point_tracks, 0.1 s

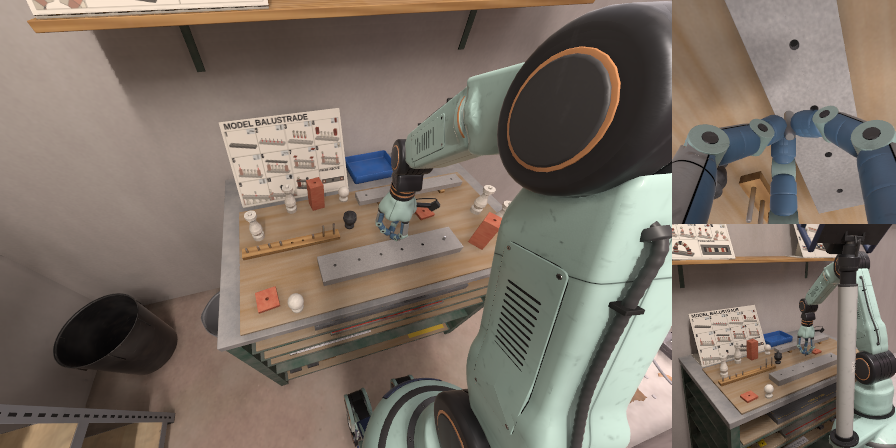R 157 23 679, -1 65 76, -56 63 -54, 1, tips 0 -6 145, 12 7 144, -5 2 145. Base. Head -14 50. Camera 646, 0 -64 -77
0: (398.1, 201.2, 0.587)
1: (390.9, 228.5, 0.684)
2: (387.6, 233.3, 0.673)
3: (0.000, -0.006, 0.145)
4: (0.012, 0.007, 0.144)
5: (-0.005, 0.002, 0.145)
base: (0.000, 0.000, 0.000)
head: (-0.244, 0.872)

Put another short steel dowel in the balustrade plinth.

0: (417.4, 200.4, 0.592)
1: (407.8, 227.8, 0.689)
2: (404.9, 232.1, 0.678)
3: (0.000, 0.001, 0.140)
4: (0.002, 0.000, 0.138)
5: (0.004, -0.001, 0.140)
head: (-0.244, 0.873)
